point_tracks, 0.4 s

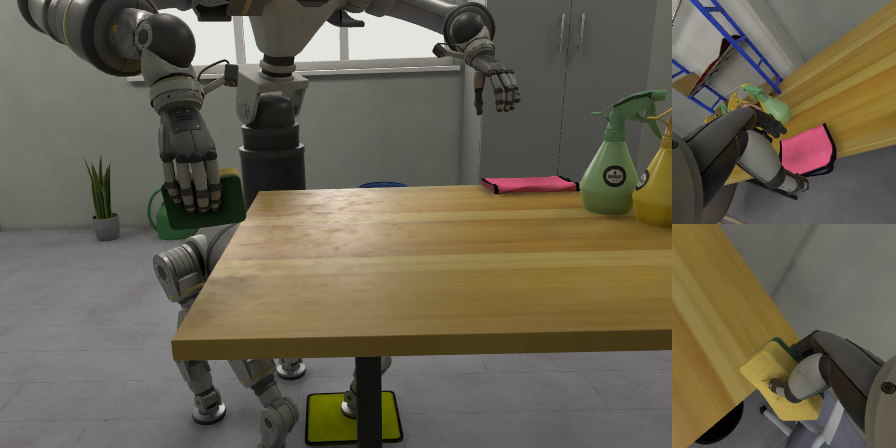R -161 -32 719, 4 89 45, 35 41 -84, 11, tips 15 27 104, 18 51 105, 4 51 105, -11 48 103, -23 48 91. L 317 -238 1174, 5 99 12, -33 -10 94, 65, tips 13 -1 105, 18 -77 106, 3 -80 105, -10 -78 102, -23 -80 90. Camera 1030, -3 -95 -30
0: (192.3, 104.0, 0.665)
1: (205.1, 193.4, 0.732)
2: (209.1, 202.7, 0.706)
3: (0.015, 0.027, 0.104)
4: (0.018, 0.051, 0.105)
5: (0.004, 0.051, 0.105)
6: (-0.011, 0.048, 0.103)
7: (-0.023, 0.048, 0.091)
10: (488.1, 47.0, 1.160)
11: (477.7, 108.9, 1.214)
12: (501.9, 105.1, 1.134)
13: (0.013, -0.001, 0.105)
14: (0.018, -0.077, 0.106)
15: (0.003, -0.080, 0.105)
16: (-0.010, -0.078, 0.102)
17: (-0.023, -0.080, 0.090)

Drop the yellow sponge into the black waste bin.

0: (136.6, 110.1, 0.693)
1: (155.1, 192.3, 0.766)
2: (158.7, 198.8, 0.751)
3: (0.014, 0.039, 0.100)
4: (0.017, 0.044, 0.103)
5: (0.004, 0.048, 0.104)
6: (-0.010, 0.046, 0.103)
7: (-0.023, 0.047, 0.091)
10: (507.6, 71.4, 1.197)
11: (502.5, 131.3, 1.234)
12: (516.9, 125.9, 1.163)
13: (0.013, -0.009, 0.105)
14: (0.017, -0.073, 0.106)
15: (0.003, -0.072, 0.105)
16: (-0.010, -0.070, 0.102)
17: (-0.023, -0.073, 0.092)
